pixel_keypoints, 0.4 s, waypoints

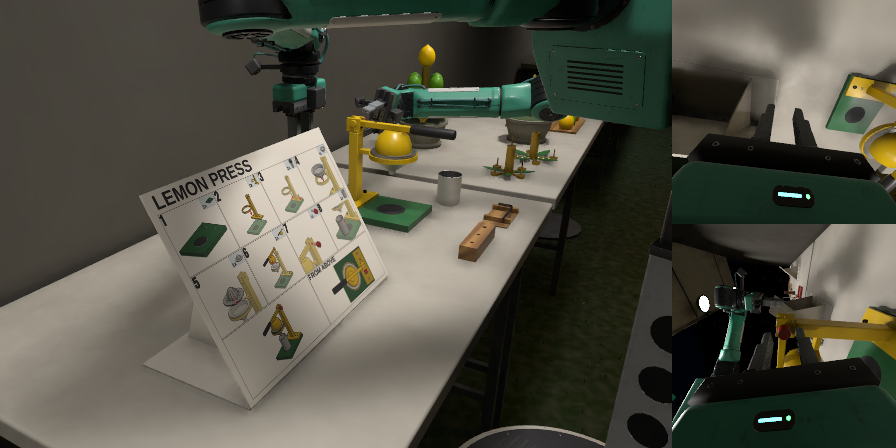R 70 -246 1339, -49 35 -80, -22 84 50, 34. L -66 -146 1078, 0 92 39, 49 -34 80, 28. Base. Camera 500, 0 -92 -39

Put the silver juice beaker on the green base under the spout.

R583324515565326514551368541 L463287500 B500500500
